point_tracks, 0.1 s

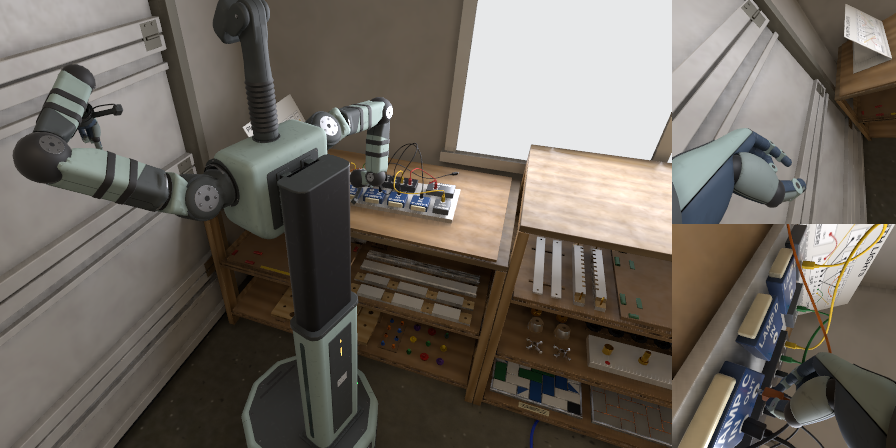R 141 -161 1774, 65 27 71, -50 -56 66, 1, tips 13 30 104, 13 49 105, 6 37 52, -8 36 47. L -620 -197 1151, 3 81 59, 49 50 -72, 11, tips 13 -23 105, 13 -56 105, 5 -36 62, -8 -34 55. Base. Camera 996, -3 -81 -58
0: (351.6, 172.8, 1.688)
1: (371.4, 184.6, 1.767)
2: (368.5, 182.0, 1.781)
3: (0.013, 0.030, 0.104)
4: (0.013, 0.049, 0.105)
5: (0.006, 0.037, 0.052)
6: (-0.008, 0.036, 0.047)
10: (81.9, 103.8, 1.080)
11: (99.3, 150.3, 1.140)
12: (98.1, 145.9, 1.161)
13: (0.013, -0.023, 0.105)
14: (0.013, -0.056, 0.105)
15: (0.005, -0.036, 0.062)
16: (-0.008, -0.034, 0.055)
base: (0.000, 0.000, 0.000)

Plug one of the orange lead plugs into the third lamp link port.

0: (351.7, 172.8, 1.688)
1: (371.4, 184.5, 1.767)
2: (368.7, 182.0, 1.781)
3: (0.013, 0.038, 0.101)
4: (0.015, 0.040, 0.102)
5: (0.006, 0.037, 0.053)
13: (0.014, -0.022, 0.104)
